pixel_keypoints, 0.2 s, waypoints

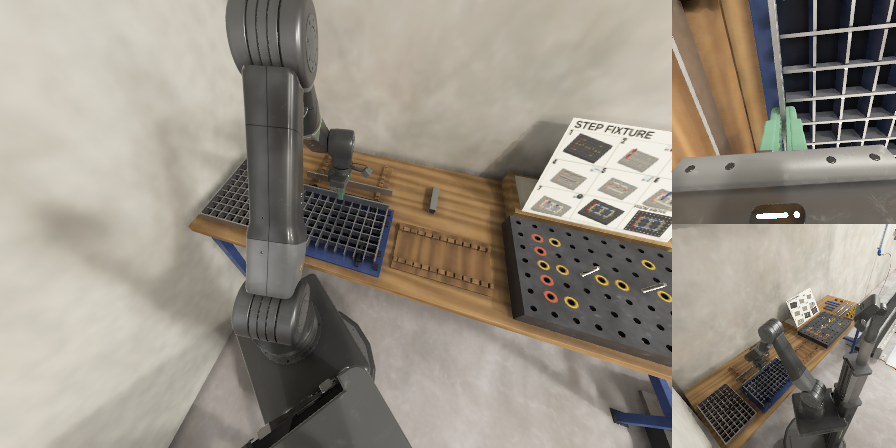R 19 -108 842, 0 58 81, -32 77 -55, 4. Base. Head -32 54. Camera 659, 0 -58 -81

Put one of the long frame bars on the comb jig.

R505420504504455500503458507 B500500500
